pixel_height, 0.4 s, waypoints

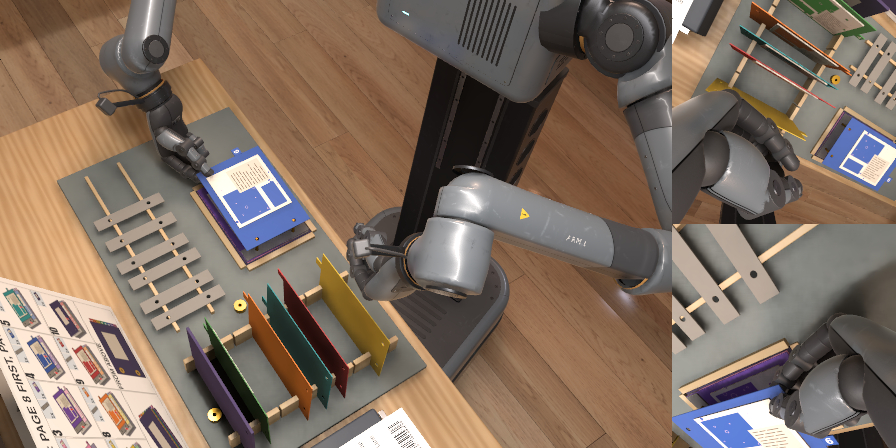R -155 1027 786, 78 21 -59, -17 98 13, 0, tips 16 42 122, 24 54 124, 6 53 124, -14 43 56. L 86 834 537, -30 36 88, 5 -92 39, 5, tips 17 -36 124, 24 -58 124, 6 -58 124, -14 -58 121. Camera 1091, 5 83 56, 100 -6 0

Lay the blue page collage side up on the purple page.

R204171063500500500500t507529485i499482492m500485492r500500500 L360239257t501499500i500501500m500500500r500500500
